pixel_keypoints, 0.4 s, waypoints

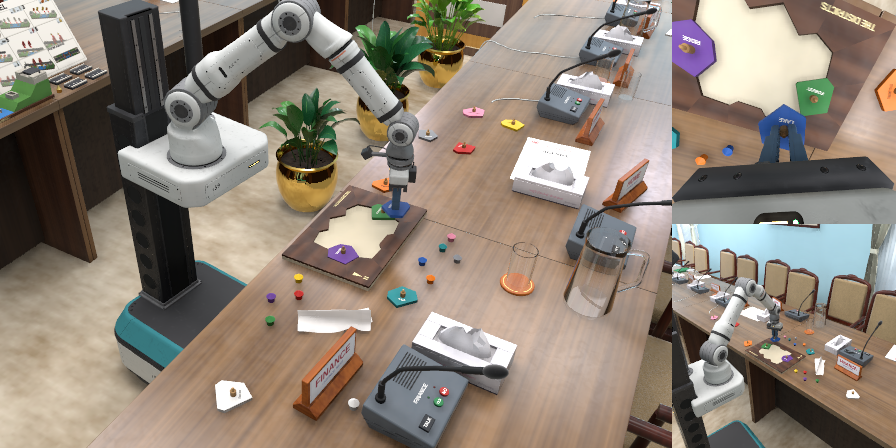R 160 -56 1790, -3 80 60, 9 -60 80, 12. Base. Camera 1105, 3 -80 -59

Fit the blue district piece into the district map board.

R538440463535501466535494462 B500500500
